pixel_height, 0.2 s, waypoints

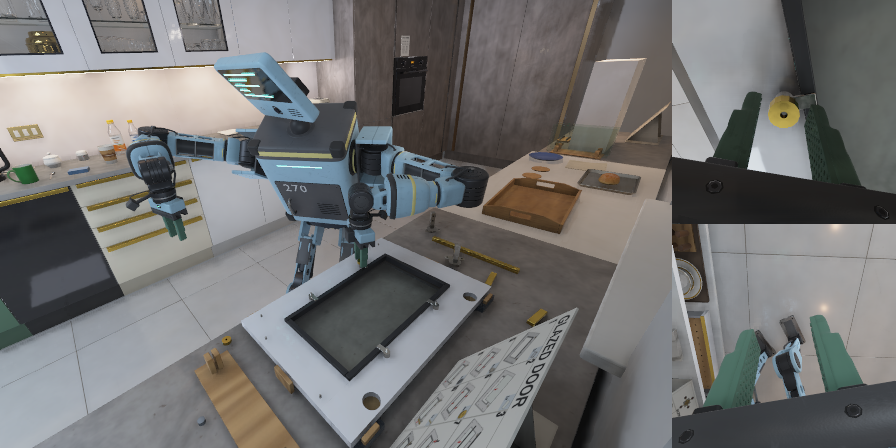R -521 448 816, 0 100 0, -85 0 53, 40. L 50 543 774, -1 100 0, 29 0 -96, 35. Base. Camera 610, -2 47 88, 100 5 0

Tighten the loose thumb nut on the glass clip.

R176233163 L360258068500448500500 B500500500
